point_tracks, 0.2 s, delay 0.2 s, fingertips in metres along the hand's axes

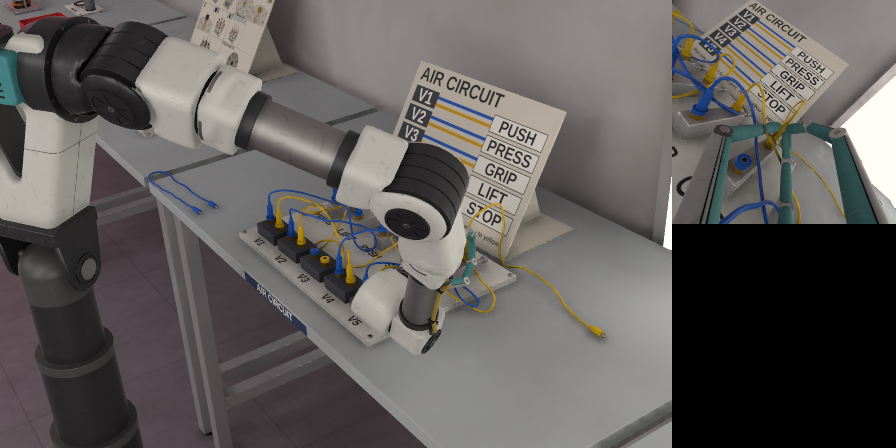R 238 33 1632, 57 -31 76, 81 13 -57, 5, tips 0 -12 198, 6 6 198, -3 6 196. Base. Camera 902, -7 -88 -48
0: (433.9, 263.8, 1.541)
1: (460.3, 240.1, 1.639)
2: (472.6, 242.0, 1.625)
3 thumb: (0.000, -0.012, 0.198)
4 index: (0.006, 0.006, 0.198)
5 middle: (-0.003, 0.006, 0.196)
base: (0.000, 0.000, 0.000)

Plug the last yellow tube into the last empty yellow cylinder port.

0: (433.5, 269.8, 1.544)
1: (452.7, 244.9, 1.651)
2: (479.5, 249.1, 1.620)
3 thumb: (0.000, 0.016, 0.186)
4 index: (-0.024, -0.014, 0.181)
5 middle: (0.022, -0.013, 0.181)
